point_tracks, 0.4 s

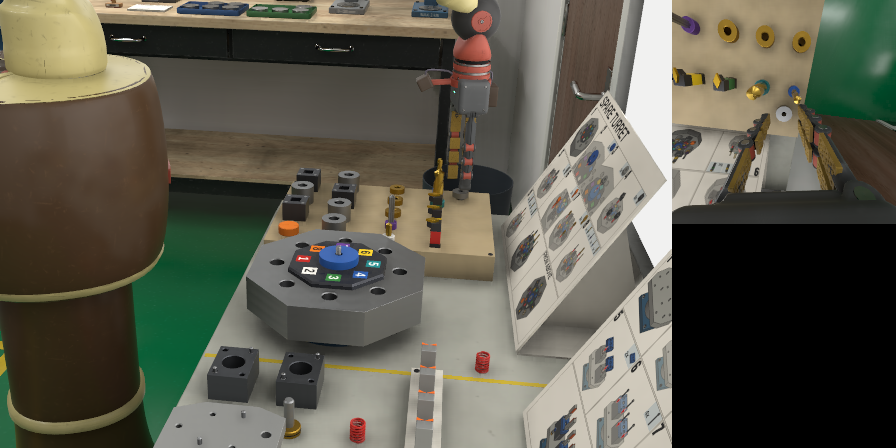R 229 -92 1500, -2 91 40, -4 -40 91, 46. Base. Camera 572, 2 -91 -41
0: (467.2, 107.6, 1.451)
1: (464.9, 178.5, 1.470)
2: (458.4, 165.9, 1.530)
base: (0.000, 0.000, 0.000)

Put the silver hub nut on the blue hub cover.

0: (466.5, 120.6, 1.460)
1: (464.4, 190.9, 1.479)
2: (457.9, 177.9, 1.539)
